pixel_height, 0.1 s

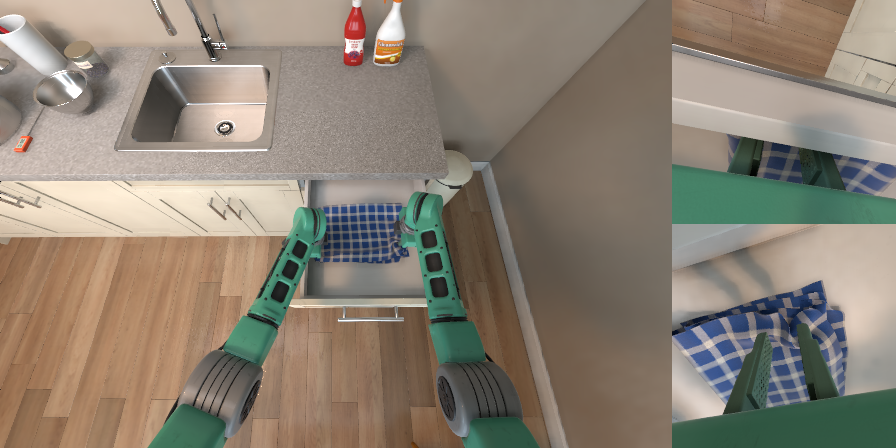R 220 795 256, 0 100 1, 1 1 -100, 28. L -70 838 233, 0 100 0, 0 0 100, 29. Base. Head 0 69. Camera 849, 0 93 36, 100 0 0

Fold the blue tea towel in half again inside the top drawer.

R400242055498500501500 L315248010500500500501 B500500500
